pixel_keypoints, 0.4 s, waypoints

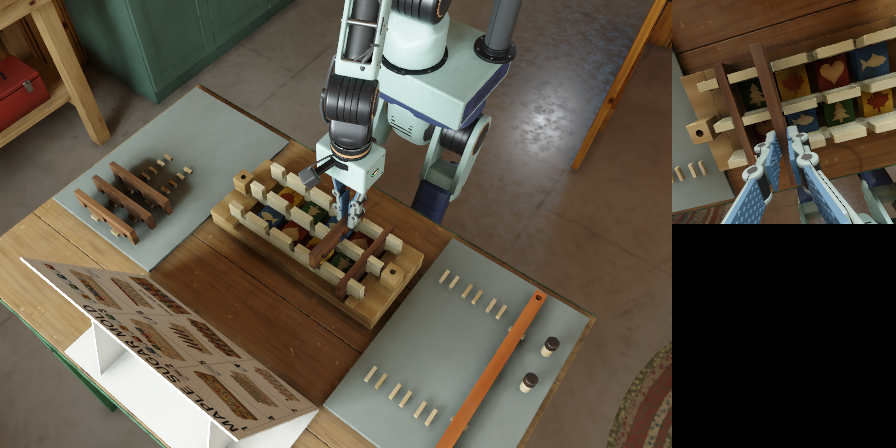R 23 -18 1075, 0 56 83, -80 -50 34, 11. Base. Camera 999, 1 -57 -82

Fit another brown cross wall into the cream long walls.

R512432518517499517506488515 B500500500
